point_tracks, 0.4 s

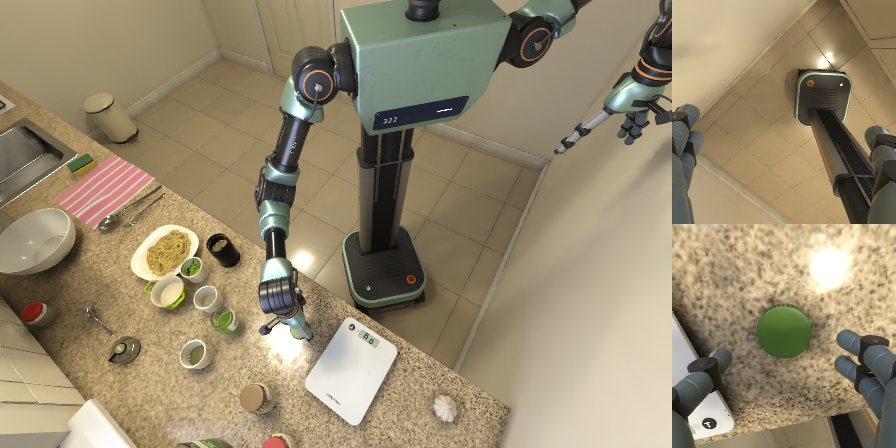R -104 277 843, 8 54 84, -66 -60 45, 83, tips 0 -51 146, 12 49 147, -12 49 147. L 559 -177 654, 8 54 84, -98 19 -4, 126, tips 0 75 145, 12 -74 147, -12 -74 147. Camera 1815, -8 -54 -84
0: (288.5, 309.8, 0.742)
1: (309.0, 337.1, 0.820)
2: (286.6, 309.2, 0.866)
3: (0.000, -0.051, 0.146)
4: (0.012, 0.049, 0.147)
5: (-0.012, 0.049, 0.147)
10: (636.7, 90.4, 0.553)
11: (562.1, 146.9, 0.652)
12: (626.5, 134.4, 0.657)
13: (0.000, 0.075, 0.145)
14: (0.012, -0.074, 0.147)
15: (-0.012, -0.074, 0.147)

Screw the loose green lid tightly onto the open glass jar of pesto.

0: (290.6, 315.2, 0.773)
1: (310.2, 341.2, 0.850)
2: (288.4, 313.8, 0.897)
4: (0.012, 0.050, 0.147)
5: (-0.012, 0.050, 0.147)
10: (636.7, 90.4, 0.553)
11: (562.1, 147.0, 0.651)
12: (626.5, 134.4, 0.657)
